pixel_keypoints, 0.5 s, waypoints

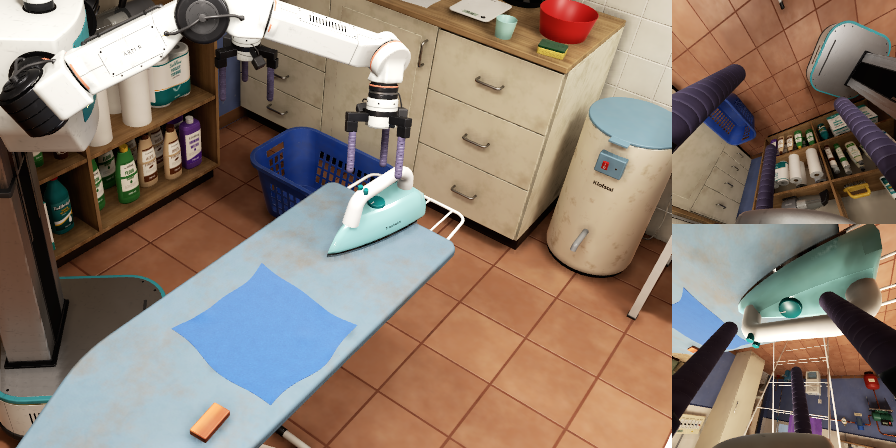R 92 -125 1611, -6 95 30, 27 -28 92, 108. L -224 -334 1803, -8 78 62, -79 33 -52, 116. Camera 1950, 8 -77 -63

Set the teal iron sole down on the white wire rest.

R543374511532463511545443510 L410233500
